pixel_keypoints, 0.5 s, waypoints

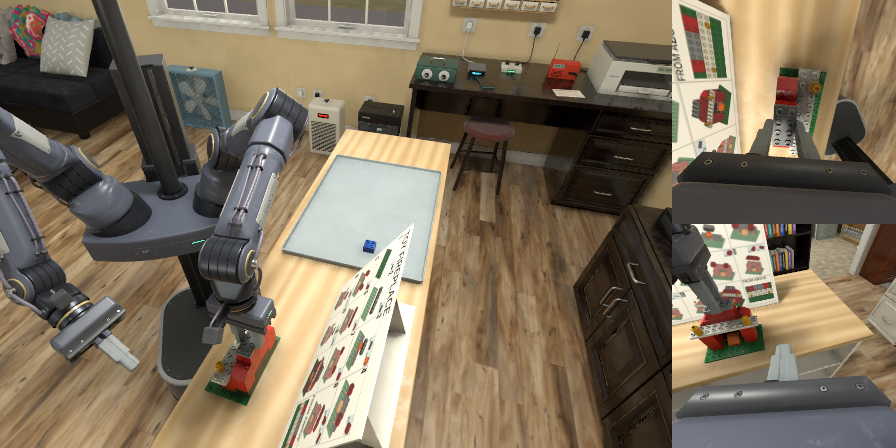R -372 253 676, 74 67 4, -49 58 -66, 0. L -168 223 727, 0 75 66, -95 -21 24, 31. Base. Camera 765, 0 -75 -66

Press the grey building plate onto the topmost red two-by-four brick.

R245641500309686519281727480 L402606489391653498435675482 B500500500
